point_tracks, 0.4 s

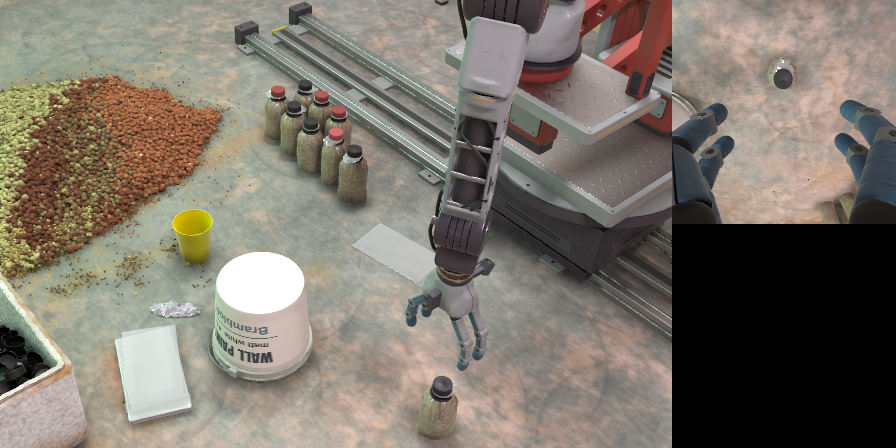R 187 194 1507, -3 75 66, 64 52 -57, 106, tips 18 -61 146, 18 61 146, -18 61 146, -18 -61 147. Base. Camera 1413, 3 -75 -66
0: (451.6, 286.2, 1.428)
1: (418.0, 313.9, 1.543)
2: (469.6, 357.5, 1.471)
3: (0.018, -0.061, 0.146)
4: (0.018, 0.061, 0.146)
5: (-0.018, 0.061, 0.146)
6: (-0.018, -0.061, 0.147)
base: (0.000, 0.000, 0.000)

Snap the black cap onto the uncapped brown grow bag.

done
